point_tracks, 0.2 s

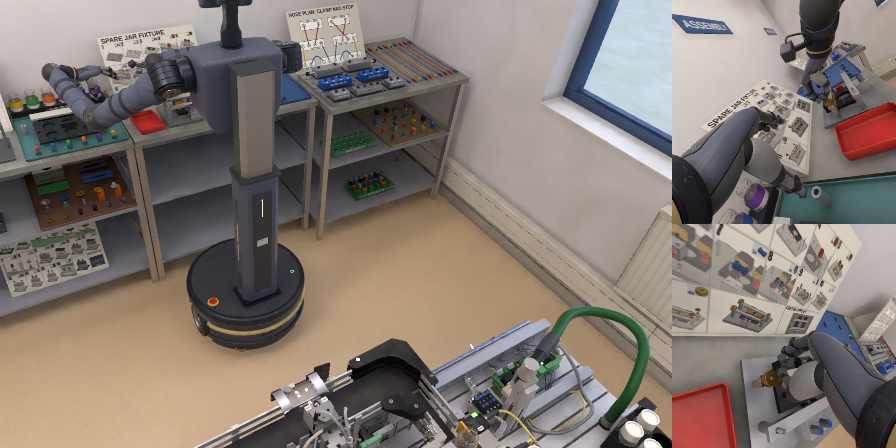R -724 -553 2323, -7 74 67, 11 -66 74, 12, tips 16 46 116, 24 74 125, 7 72 125, -10 40 65, -22 40 58. L -937 -556 2219, 25 42 87, -60 77 -20, 96, tips 15 12 123, 21 -106 124, 4 -106 125, -13 -107 122, -28 -104 102. Base. Camera 1247, 8 -75 -65
0: (161.5, 67.2, 2.243)
1: (164.2, 95.2, 2.311)
2: (166.8, 91.5, 2.335)
3: (0.016, 0.046, 0.116)
4: (0.024, 0.074, 0.125)
5: (0.007, 0.072, 0.125)
6: (-0.010, 0.040, 0.065)
7: (-0.022, 0.040, 0.058)
10: (86.0, 66.8, 2.114)
11: (95.4, 96.9, 2.207)
12: (114.9, 76.3, 2.230)
13: (0.015, 0.012, 0.123)
14: (0.021, -0.106, 0.124)
15: (0.004, -0.106, 0.125)
16: (-0.013, -0.107, 0.122)
17: (-0.028, -0.104, 0.102)
base: (0.000, 0.000, 0.000)

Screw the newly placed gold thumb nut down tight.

0: (160.3, 69.4, 2.239)
1: (161.0, 100.6, 2.286)
2: (167.5, 91.0, 2.350)
3: (0.016, -0.008, 0.122)
4: (0.024, 0.073, 0.126)
5: (0.007, 0.073, 0.125)
6: (-0.010, 0.040, 0.066)
10: (85.4, 67.0, 2.113)
11: (95.0, 97.2, 2.206)
12: (114.4, 76.5, 2.229)
